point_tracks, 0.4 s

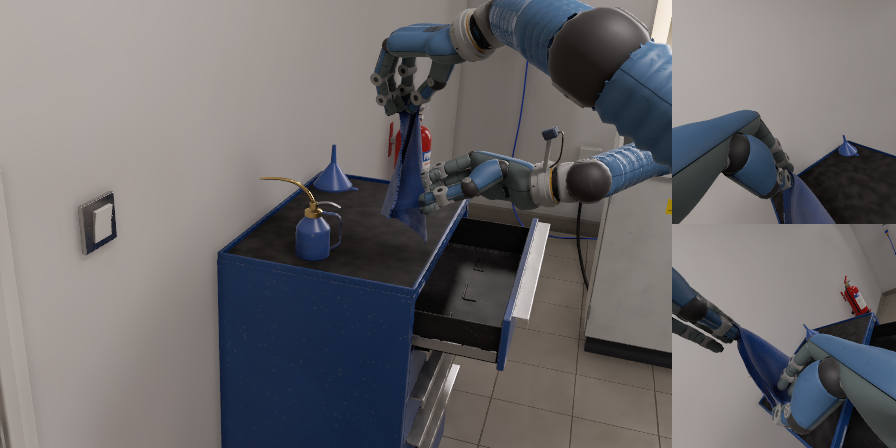R 184 -64 1493, -94 33 0, -13 -37 92, 32, tips 26 46 198, 37 103 200, 7 104 200, -22 105 194. L 143 -249 1469, -19 67 72, 75 57 -33, 0, tips 26 -63 198, 37 -85 201, 7 -80 198, -22 -81 194. Camera 840, 4 -93 -37
0: (481.3, 172.1, 1.493)
1: (428.8, 196.0, 1.469)
2: (422.5, 187.5, 1.517)
3: (0.026, 0.046, 0.198)
4: (0.037, 0.103, 0.200)
5: (0.007, 0.104, 0.200)
6: (-0.022, 0.105, 0.194)
10: (423.2, 48.0, 1.382)
11: (410.6, 101.1, 1.465)
12: (402.7, 95.9, 1.472)
13: (0.026, -0.063, 0.198)
14: (0.037, -0.085, 0.201)
15: (0.007, -0.080, 0.198)
16: (-0.022, -0.081, 0.194)

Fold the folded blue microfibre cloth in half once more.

0: (479.9, 172.8, 1.493)
1: (427.3, 196.6, 1.469)
2: (421.1, 188.2, 1.516)
3: (0.026, 0.046, 0.199)
4: (0.037, 0.104, 0.200)
10: (423.4, 47.9, 1.383)
11: (410.9, 101.0, 1.466)
12: (403.0, 95.8, 1.472)
13: (0.030, -0.096, 0.184)
14: (0.035, -0.060, 0.191)
15: (0.008, -0.073, 0.195)
